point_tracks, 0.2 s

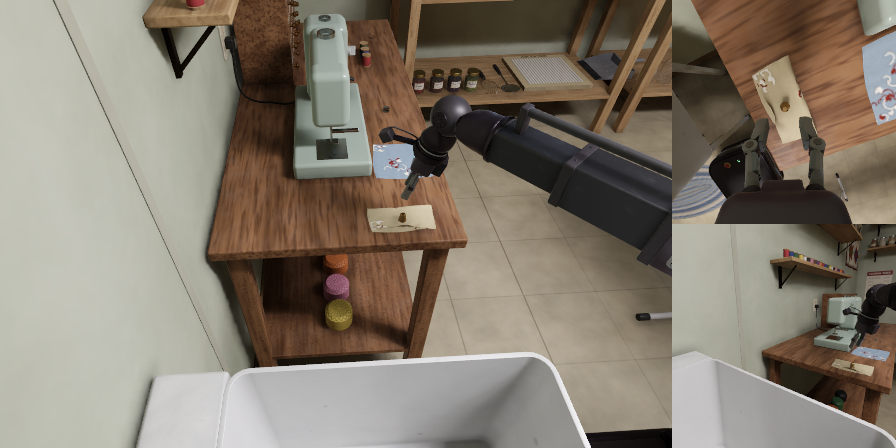R 155 -78 920, -28 61 75, 30 -68 67, 34. Camera 1466, -2 -70 -71
0: (431.6, 145.8, 0.830)
1: (404.4, 195.1, 0.902)
2: (409.0, 179.4, 0.938)

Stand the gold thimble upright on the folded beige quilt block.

done
